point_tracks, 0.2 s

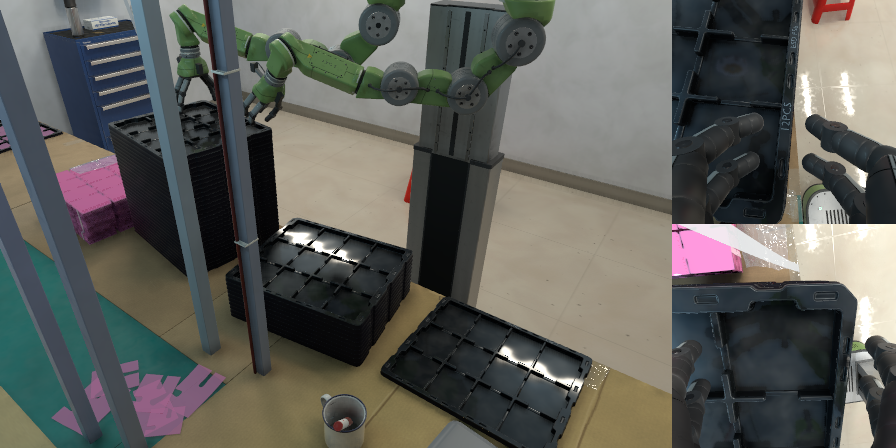R -451 -395 1611, 0 85 53, 73 -36 58, 126, tips 18 -74 147, 18 73 147, -18 74 147, -18 -74 147. L -234 -325 1478, -42 50 76, 67 -39 63, 33, tips 18 24 147, 18 -24 147, -18 -29 147, -18 24 146. Camera 909, -1 -85 -53
0: (191.4, 64.9, 1.548)
1: (176.8, 107.3, 1.569)
2: (216.6, 97.4, 1.654)
3: (0.018, -0.074, 0.147)
4: (0.018, 0.073, 0.147)
5: (-0.018, 0.074, 0.147)
6: (-0.018, -0.074, 0.147)
10: (269.7, 86.3, 1.387)
11: (263.7, 112.5, 1.494)
12: (250.2, 117.0, 1.461)
13: (0.018, 0.024, 0.147)
14: (0.018, -0.024, 0.147)
15: (-0.018, -0.029, 0.147)
16: (-0.018, 0.024, 0.146)

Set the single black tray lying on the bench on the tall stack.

0: (190.1, 55.8, 1.533)
1: (175.3, 98.8, 1.554)
2: (215.6, 89.3, 1.639)
3: (0.018, -0.075, 0.147)
5: (-0.018, 0.074, 0.146)
10: (268.8, 76.3, 1.372)
11: (262.8, 103.5, 1.479)
12: (249.1, 107.8, 1.446)
13: (0.018, 0.025, 0.147)
15: (-0.018, -0.025, 0.147)
16: (-0.018, 0.025, 0.147)
